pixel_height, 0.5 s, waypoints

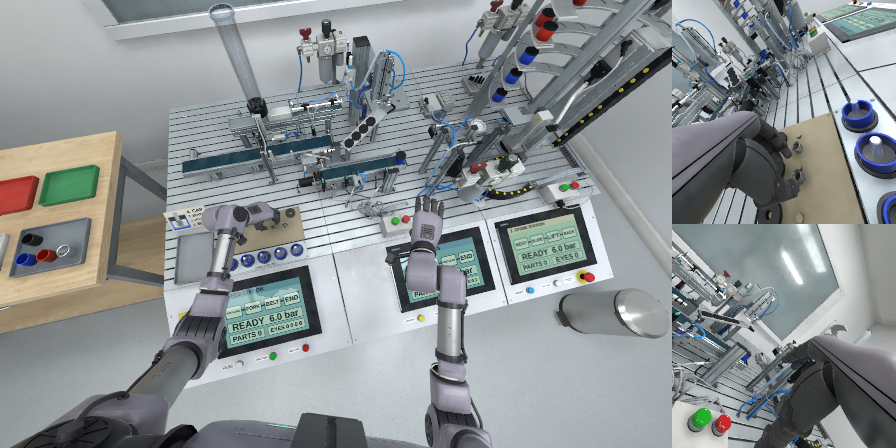R 255 675 281, 27 80 53, 11 -57 81, 96, tips 15 -12 123, 26 105 124, 5 106 125, -16 106 122, -40 102 103. L -249 832 322, 2 100 2, -79 2 -61, 28, tips 15 -25 124, 22 -69 126, 5 -68 125, -11 -40 66, -27 -38 59. Base. Camera 886, 0 93 36, 100 0 0

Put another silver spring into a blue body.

R417217210 L270225034500500499501t500500500i500500500m500500500r500500500l500500499 B500500500
